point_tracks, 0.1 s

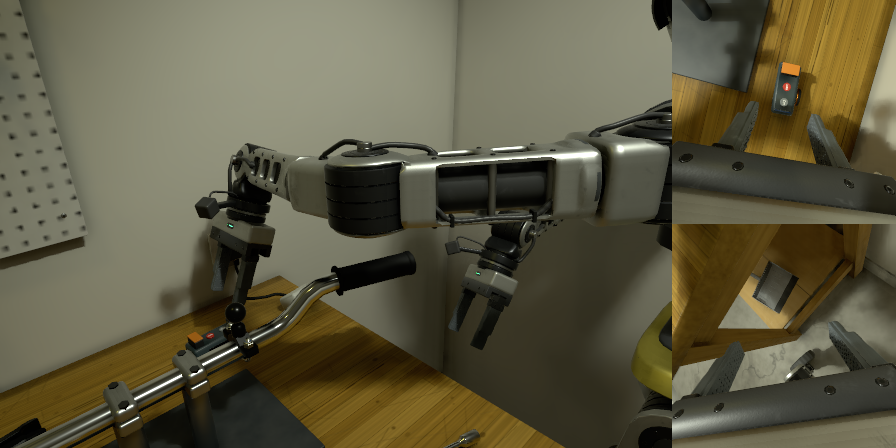R 237 197 786, -41 91 -1, -9 -3 100, 100. L -176 108 706, -24 97 9, -68 -24 69, 59. Camera 1370, -6 -93 -37
0: (492.0, 271.2, 0.787)
1: (479.0, 341.2, 0.726)
2: (453.4, 322.8, 0.846)
10: (244.2, 218.2, 0.696)
11: (215.8, 281.2, 0.733)
12: (240.4, 297.6, 0.679)

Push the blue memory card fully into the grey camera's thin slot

10: (252.3, 200.9, 0.683)
11: (219.8, 264.1, 0.728)
12: (252.4, 283.6, 0.659)
